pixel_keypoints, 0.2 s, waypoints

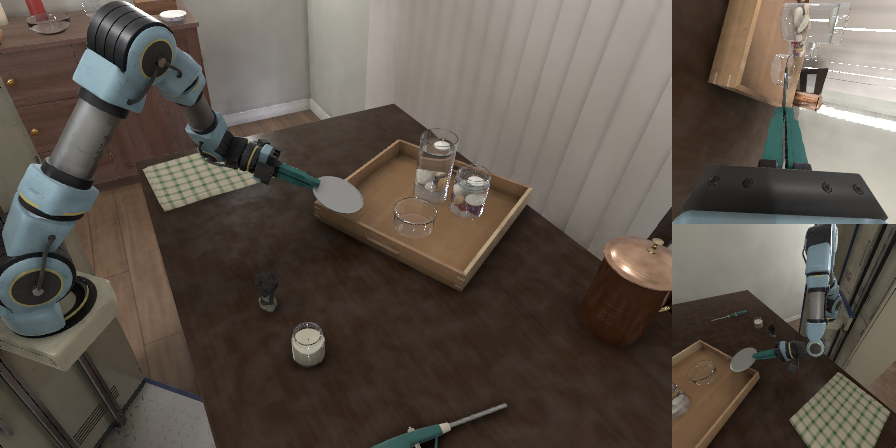R -51 -92 1063, 92 38 8, 34 -69 -64, 3. Camera 739, 0 -76 -65

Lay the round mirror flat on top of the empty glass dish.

R451409502499441499501433503
